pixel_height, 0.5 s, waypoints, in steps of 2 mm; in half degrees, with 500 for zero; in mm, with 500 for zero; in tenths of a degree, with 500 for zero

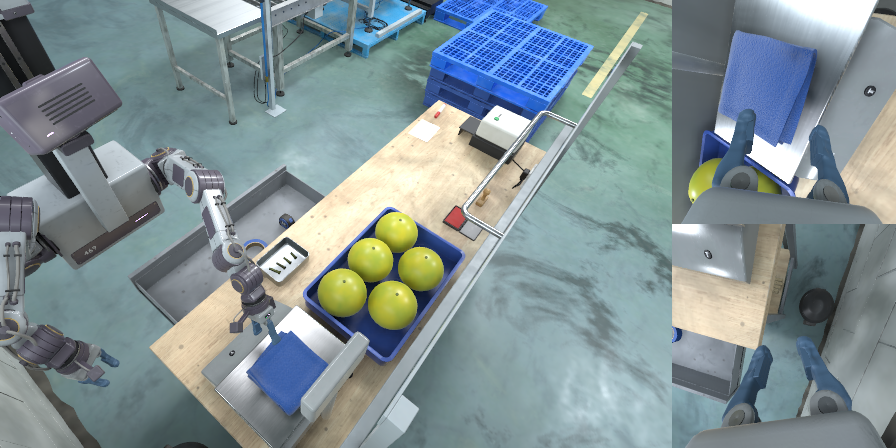R -464 945 271, 34 94 -1, -19 6 -98, 28. L -112 978 386, 25 87 -43, -73 46 50, 60. Base. Camera 2069, 6 79 62, 100 -7 0

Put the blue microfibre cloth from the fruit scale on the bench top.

R104376558493496501500 L270351517498509496500
